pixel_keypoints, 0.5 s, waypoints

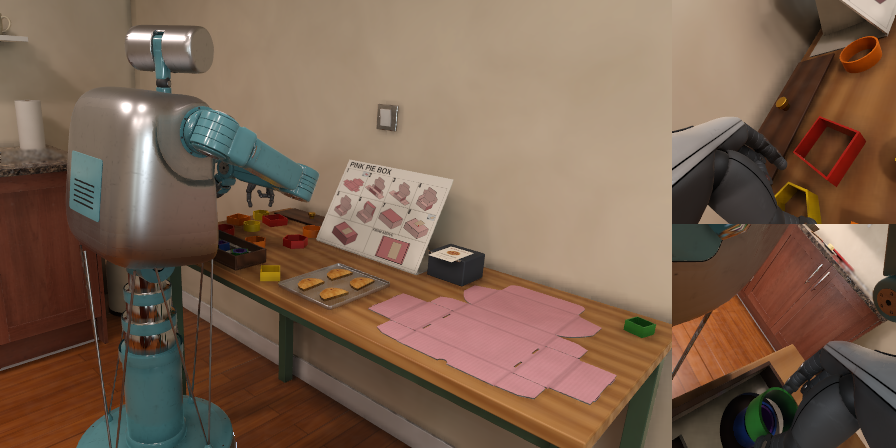R -427 3 1722, -4 96 28, -91 -15 39, 29, tips 14 16 124, 15 76 126, 7 45 63. L -285 -77 2027, -4 96 27, -96 4 -28, 39, tips 15 -10 124, 15 -84 126, 6 -44 74. Base. Camera 562, 4 -96 -28

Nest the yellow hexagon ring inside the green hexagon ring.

R366445500371501502363498498t501514498i501486498m500500500 L425426516417473515433471517t500500500i500500500m500500500 B500500500
